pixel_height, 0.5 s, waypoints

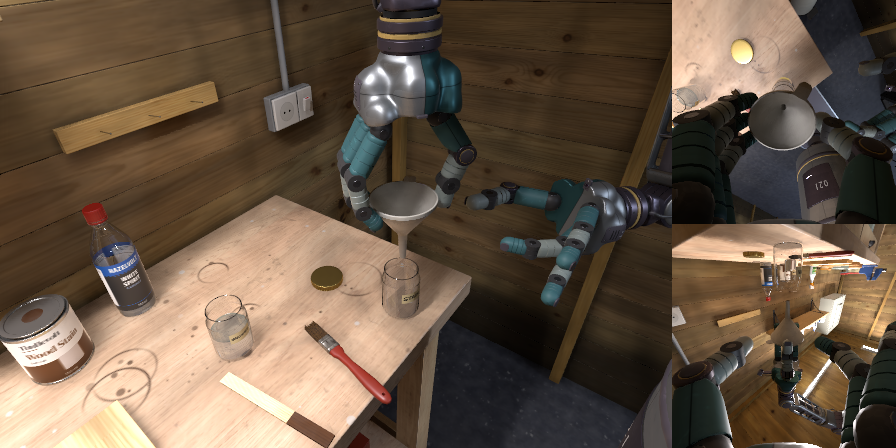R 264 438 618, -99 -6 -16, 16 0 -99, 109, tips 0 -70 232, 37 163 208, 0 67 235, -37 164 207. L 88 354 579, 0 100 0, 99 0 16, 106, tips 0 66 233, 37 -56 235, 0 -68 235, -37 -58 235. Camera 604, -4 56 82, 100 7 0

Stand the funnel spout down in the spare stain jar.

R497220167500500500501t500499500i500502499m500500500r500500500 L403199248500500500485t500495500i500502500m500504500r500503500
